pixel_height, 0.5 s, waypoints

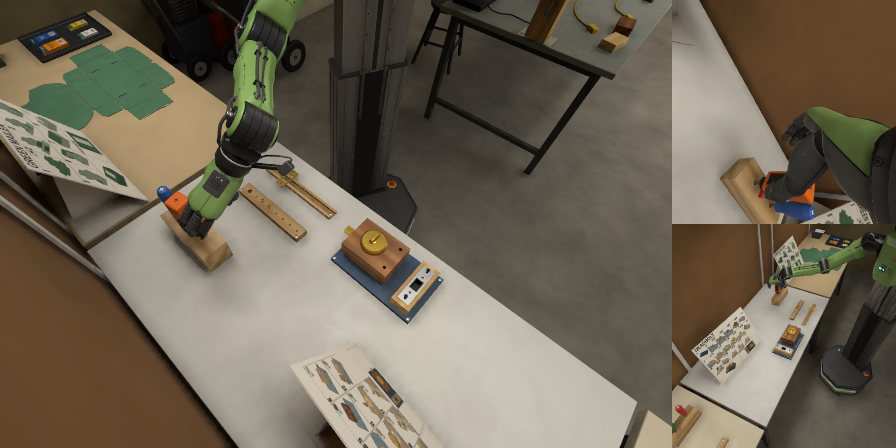R -244 577 391, -35 91 23, -50 3 -86, 71, tips 15 4 124, 21 90 125, 4 91 125, -12 91 122. Base. Camera 806, 0 84 54, 100 -1 0

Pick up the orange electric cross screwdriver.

R198212227498506504499t500500500i500500500m500500500r500500500 B500500501
